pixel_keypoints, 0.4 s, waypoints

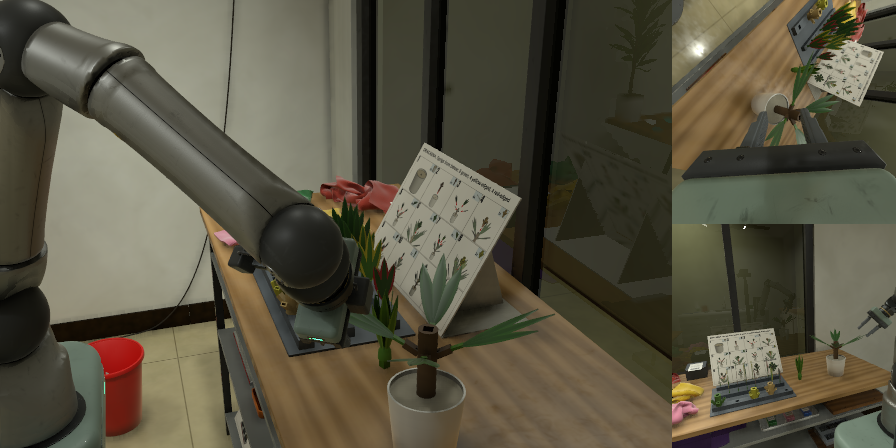R 11 112 856, 19 41 89, 20 -91 37, 47. Base. Camera 703, -2 -93 -37

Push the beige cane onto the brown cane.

R447512681460620642472559651 B500500500
